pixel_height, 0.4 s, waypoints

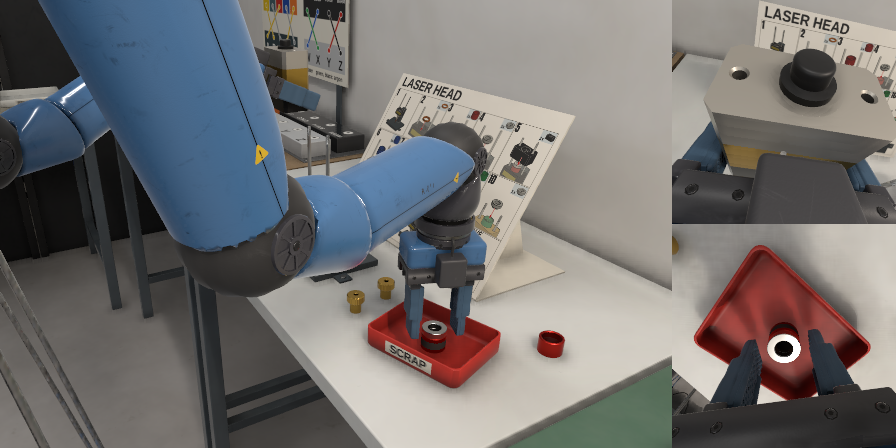R 128 413 620, 0 100 0, 99 0 14, 48. L -64 195 980, 80 40 45, 49 0 -87, 84. Base. Camera 453, 0 40 91, 100 0 0

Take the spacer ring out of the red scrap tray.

R434323040501500500474 L297093260500500500491 B500500500
